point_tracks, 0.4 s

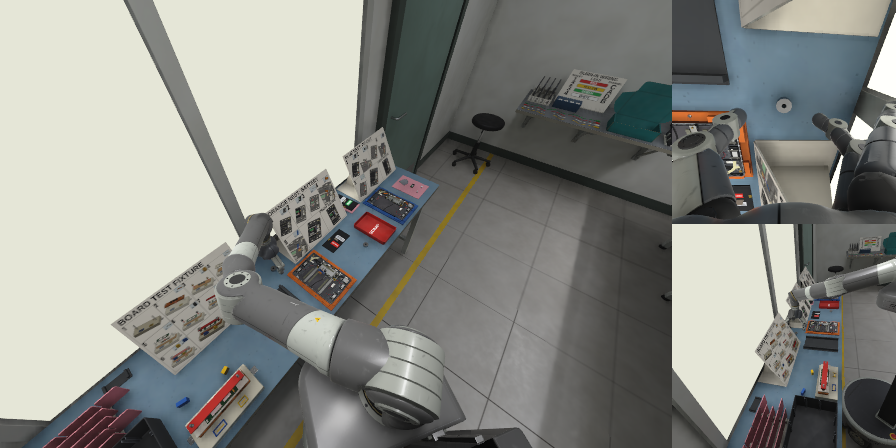R -302 180 1153, -3 64 77, -77 -51 39, 91, tips 0 -64 176, 30 125 157, 0 50 178, -30 121 161. Base. Camera 1061, 0 -65 -76
0: (265.5, 247.1, 1.061)
1: (278.4, 268.4, 1.132)
2: (262.7, 254.9, 1.175)
3: (0.000, -0.064, 0.176)
4: (0.030, 0.125, 0.157)
5: (0.000, 0.050, 0.178)
6: (-0.030, 0.121, 0.161)
base: (0.000, 0.000, 0.000)

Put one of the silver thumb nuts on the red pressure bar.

0: (265.3, 248.3, 1.073)
1: (276.0, 267.4, 1.149)
2: (264.8, 258.0, 1.180)
3: (0.000, -0.050, 0.176)
4: (0.030, 0.124, 0.156)
5: (0.000, 0.031, 0.160)
6: (-0.030, 0.125, 0.156)
